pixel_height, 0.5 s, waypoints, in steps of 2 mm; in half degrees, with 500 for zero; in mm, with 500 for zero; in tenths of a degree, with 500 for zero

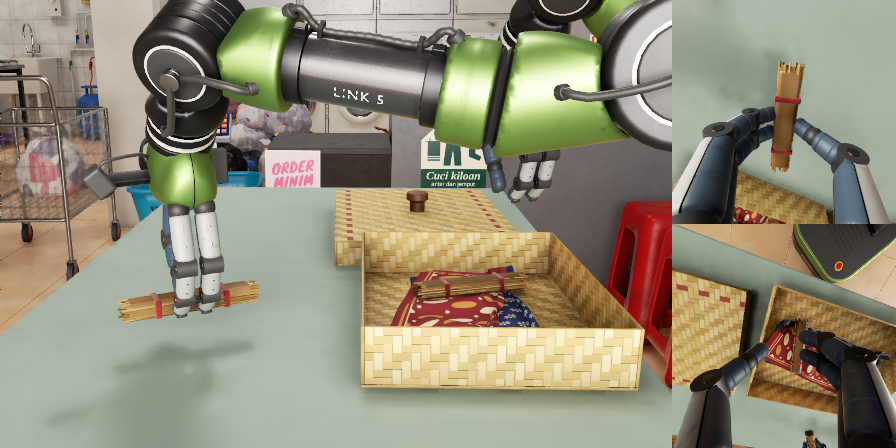R 200 166 819, 0 100 0, 35 0 -94, 33, tips 0 -26 145, 12 24 147, -12 24 147. L -139 232 641, 0 100 1, -43 0 90, 16, tips 0 18 145, 12 -16 147, -12 -16 147. Base. Camera 1088, 0 25 97, 100 1 0

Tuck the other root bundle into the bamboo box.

R511182461500500499501t500500500i500500500m500500500 L272239453499516500486t500484494i500513496m500514495 B500500500
